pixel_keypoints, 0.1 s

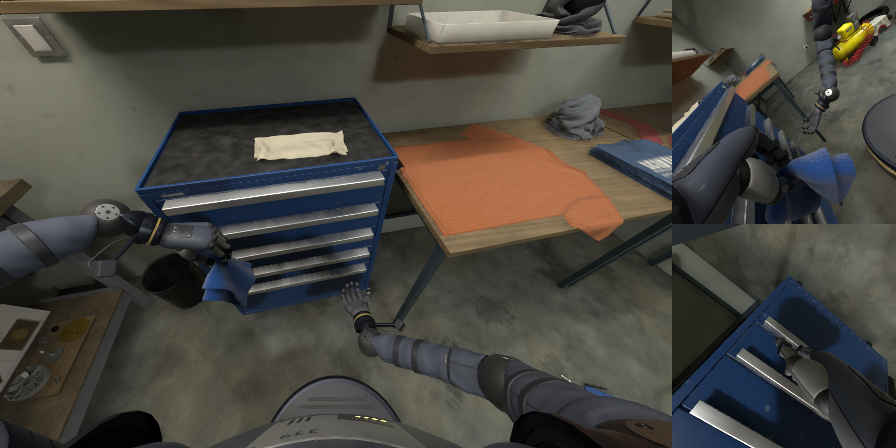R 70 199 804, -19 -90 40, -6 41 91, 0, tips 64 96 80, 23 81 105, 4 85 111, -13 78 106, -31 69 91. L -293 95 558, 15 63 76, -96 26 -3, 8, tips 16 -36 124, 22 -59 126, 4 -59 125, -13 -52 122, -28 -53 109. Base. Head 0 49. Camera 1319, 0 -66 -75

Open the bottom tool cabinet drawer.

R526634500t500500500i500500500m500500501r500500500l500500500 L351513500379557500387554500t501479492i499513495m500507497r500500500l500500500 B500500500 E500500
